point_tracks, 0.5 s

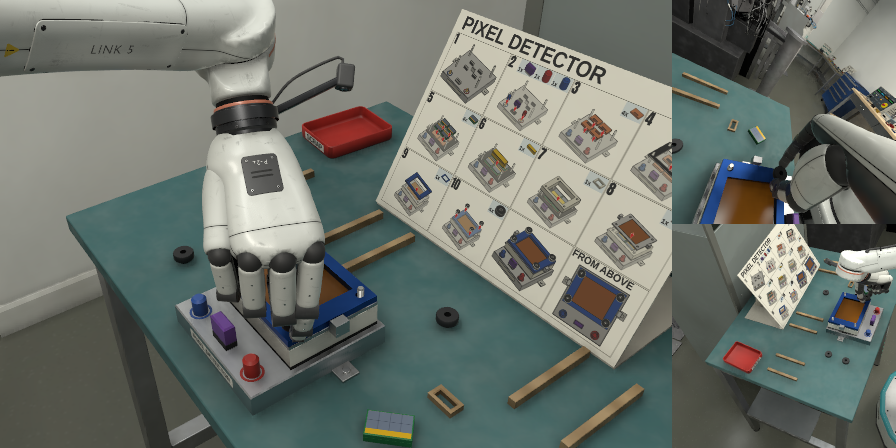R -45 92 750, 1 81 59, 26 57 -78, 8, tips 22 46 176, 22 89 177, 9 61 101, -14 57 91, -30 56 81. Base. Camera 611, -2 -81 -59
0: (285.9, 218.1, 0.679)
1: (289.2, 302.1, 0.761)
2: (294.8, 319.9, 0.739)
3: (0.022, 0.046, 0.176)
4: (0.022, 0.089, 0.177)
5: (0.009, 0.061, 0.101)
6: (-0.014, 0.057, 0.091)
7: (-0.030, 0.056, 0.081)
base: (0.000, 0.000, 0.000)

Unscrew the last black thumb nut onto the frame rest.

0: (284.9, 216.6, 0.679)
1: (285.1, 305.4, 0.755)
2: (298.9, 313.7, 0.744)
3: (0.022, 0.054, 0.174)
4: (0.023, 0.080, 0.175)
5: (0.009, 0.062, 0.093)
6: (-0.014, 0.058, 0.083)
7: (-0.030, 0.058, 0.075)
